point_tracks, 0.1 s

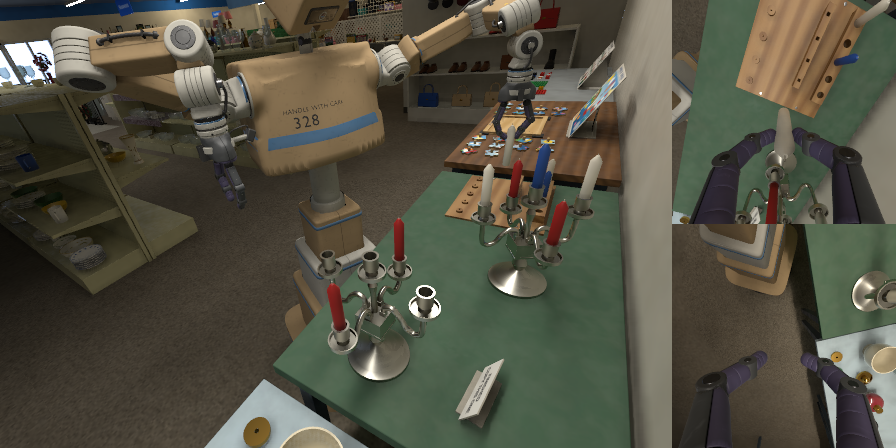R -226 -56 724, 12 84 53, 63 35 -70, 38, tips 0 -28 146, 0 27 147. L 515 -264 956, 13 84 52, 98 -3 -20, 15, tips 0 16 145, 0 -15 146. Base. Camera 637, -12 -84 -53
0: (217.2, 146.1, 0.661)
1: (228.8, 194.2, 0.744)
2: (239.6, 201.9, 0.704)
3: (0.000, -0.028, 0.146)
4: (0.000, 0.027, 0.147)
10: (516.2, 90.7, 0.894)
11: (516.1, 133.2, 0.953)
12: (503.2, 134.2, 0.960)
13: (0.000, 0.016, 0.145)
14: (0.000, -0.015, 0.146)
base: (0.000, 0.000, 0.000)

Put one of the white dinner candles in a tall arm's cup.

0: (217.2, 146.1, 0.661)
1: (228.9, 194.3, 0.744)
2: (239.6, 201.9, 0.704)
3: (0.000, -0.028, 0.147)
4: (0.000, 0.027, 0.146)
10: (506.4, 85.2, 0.883)
11: (503.5, 128.5, 0.946)
12: (496.5, 129.4, 0.947)
13: (0.000, 0.005, 0.141)
14: (0.000, 0.000, 0.139)
